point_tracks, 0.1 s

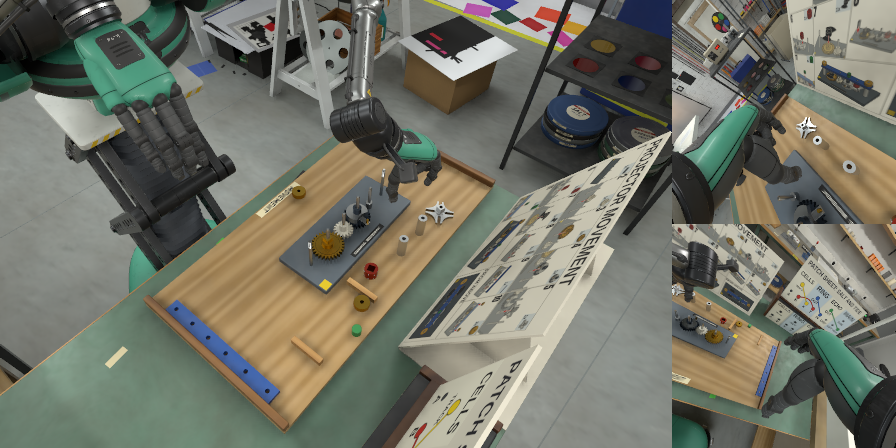R -207 -109 587, -1 61 79, 71 56 -42, 96, tips 15 -12 123, 21 106 124, 4 106 125, -13 107 122, -28 104 102. L 137 -66 846, 4 58 81, -87 42 -26, 40, tips 15 -6 124, 15 -80 126, 6 -44 74, -10 -40 66, -21 -40 60. Base. Camera 724, 1 -61 -79
0: (137.4, 47.0, 0.493)
1: (142.9, 113.3, 0.612)
2: (195.7, 158.4, 0.563)
3: (0.015, -0.012, 0.123)
4: (0.021, 0.106, 0.124)
5: (0.004, 0.106, 0.125)
6: (-0.013, 0.107, 0.122)
7: (-0.028, 0.104, 0.102)
10: (419.2, 137.0, 0.748)
11: (397.8, 192.8, 0.838)
12: (426.0, 179.4, 0.853)
13: (0.015, -0.006, 0.124)
14: (0.015, -0.080, 0.126)
15: (0.006, -0.044, 0.074)
16: (-0.010, -0.040, 0.066)
17: (-0.021, -0.040, 0.060)
base: (0.000, 0.000, 0.000)

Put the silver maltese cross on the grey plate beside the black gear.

0: (137.3, 47.1, 0.493)
1: (142.8, 113.4, 0.612)
2: (195.6, 158.5, 0.563)
10: (443.8, 140.8, 0.763)
11: (424.4, 194.1, 0.854)
12: (444.1, 183.2, 0.867)
13: (0.015, -0.017, 0.124)
14: (0.015, -0.068, 0.126)
17: (-0.021, -0.040, 0.059)
